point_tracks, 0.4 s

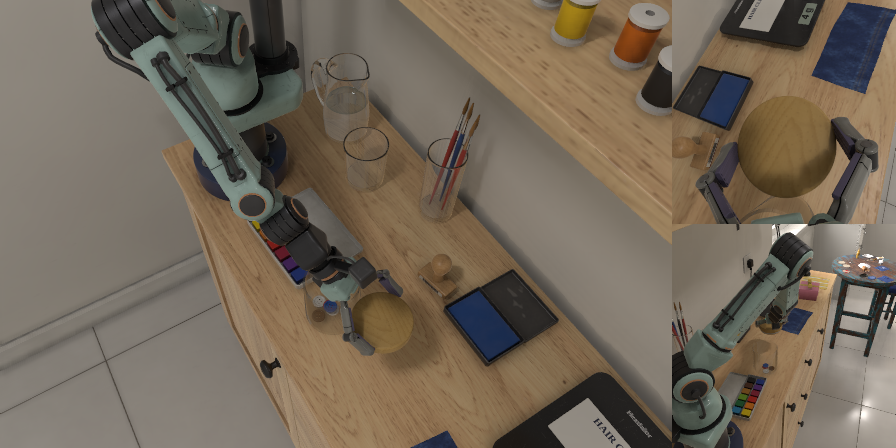R 63 130 781, 63 67 40, -44 73 -52, 83. Camera 834, 0 -58 -82
0: (325.5, 262.6, 0.733)
1: (397.3, 289.6, 0.808)
2: (366.1, 352.7, 0.754)

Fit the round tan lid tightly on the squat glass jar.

0: (275.7, 212.5, 0.755)
1: (347.5, 242.2, 0.831)
2: (323.2, 294.2, 0.783)
